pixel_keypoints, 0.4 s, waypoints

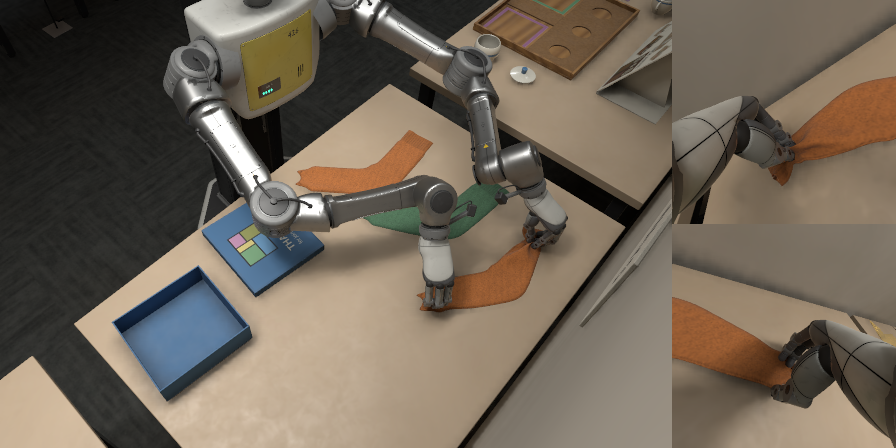R 229 150 1270, -1 58 82, 7 82 -57, 39, tips 14 24 134, 24 81 135, 7 78 135, -11 77 131. L 487 41 1355, -1 57 82, -81 -49 33, 0, tips 17 -42 135, 25 -56 136, 9 -56 136, -11 -51 132. Base. Camera 1144, 1 -57 -82

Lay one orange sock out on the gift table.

R608551492597578491602608494t500499500i500498500m500501500r500502500 L712481502691520503701528501t506460479i494523489m497512493r500500500 B500500500
